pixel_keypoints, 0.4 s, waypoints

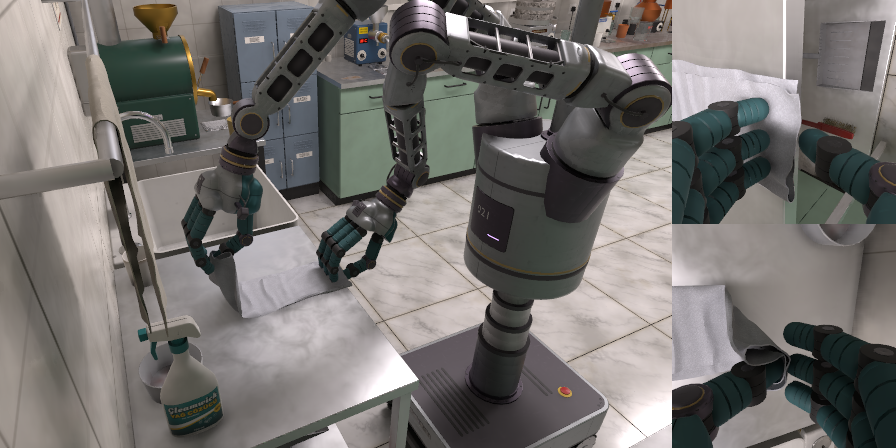R -300 78 1162, -33 88 35, -84 -10 -53, 0, tips 0 -15 230, 37 12 233, 0 14 234, -37 13 234. L 6 132 1379, -58 80 16, 69 38 61, 31, tips 0 31 232, 37 -28 235, 0 -28 235, -37 -28 235. Camera 1695, 0 -86 -52

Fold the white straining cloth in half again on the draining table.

R392480503382546501377545505t500501500i500501500m500497499r500500500 L532522511507571501499562504t500495499i500503500m500504500r500503500
